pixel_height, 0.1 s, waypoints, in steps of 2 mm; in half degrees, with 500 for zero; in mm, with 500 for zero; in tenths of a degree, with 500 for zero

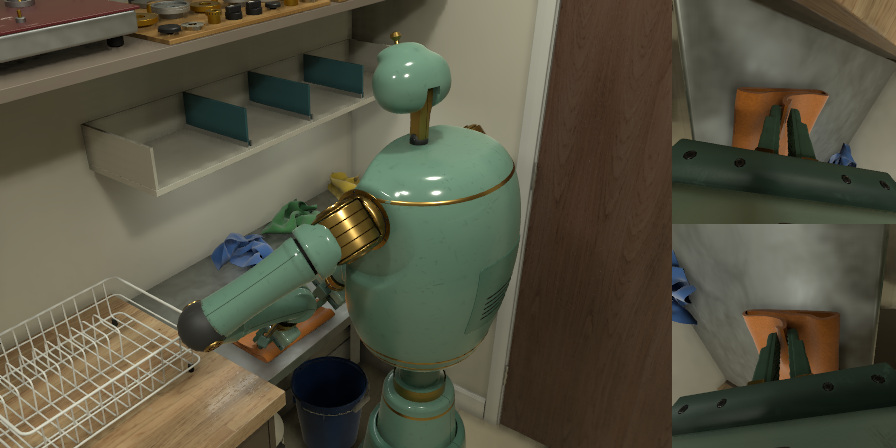R -67 1023 1449, -47 81 36, 64 59 -50, 12. L -192 1022 1292, -46 81 37, -64 -59 49, 11. Base. Camera 1919, 0 48 88, 100 1 0

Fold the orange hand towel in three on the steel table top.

R315303447500500500511 L261341447500500500511 B500500500
